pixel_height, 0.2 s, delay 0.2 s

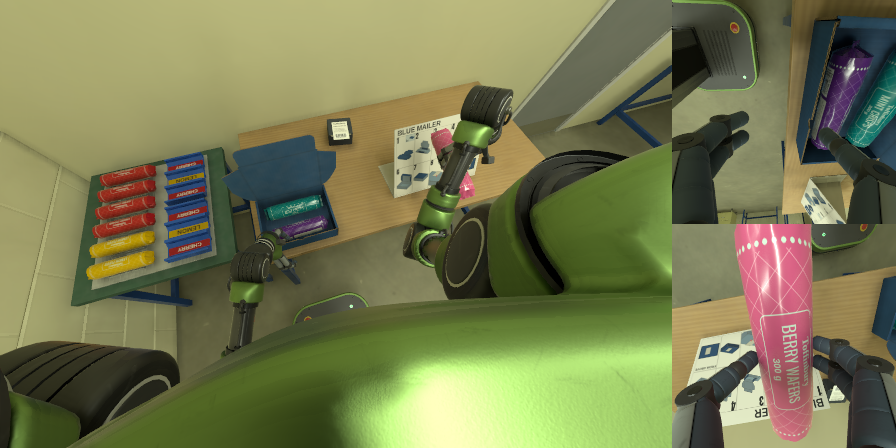R 372 560 467, -8 99 12, -97 -5 -22, 56, tips 0 -36 145, 12 37 146, -12 37 146. L -163 750 234, 27 95 17, -23 -11 97, 76, tips 0 47 145, 12 -46 146, -12 -46 147. Base. Camera 893, 0 91 41, 100 0 0

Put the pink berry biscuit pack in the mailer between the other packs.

R454160333500500500485t500516497i500488498m500487498 L288249143500500500501t500500500i500500500m500500500 B490517500
